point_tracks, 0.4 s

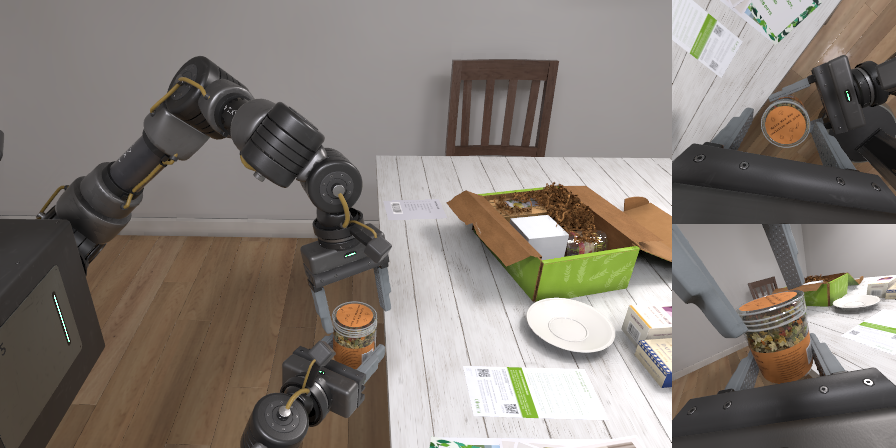R 32 187 841, 53 -35 78, 85 25 -46, 63. L 29 129 799, 18 90 41, -91 31 -27, 82. Camera 665, -1 -87 -50
0: (312.6, 390.0, 0.748)
1: (333.2, 334.9, 0.860)
2: (380.1, 354.2, 0.822)
10: (340.7, 238.5, 0.750)
11: (323.0, 323.4, 0.785)
12: (386.3, 299.1, 0.812)

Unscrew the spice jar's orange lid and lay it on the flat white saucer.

0: (312.6, 390.0, 0.747)
1: (335.9, 336.1, 0.858)
2: (377.2, 353.0, 0.824)
10: (354.8, 241.7, 0.741)
11: (322.3, 303.2, 0.818)
12: (387.0, 320.8, 0.781)
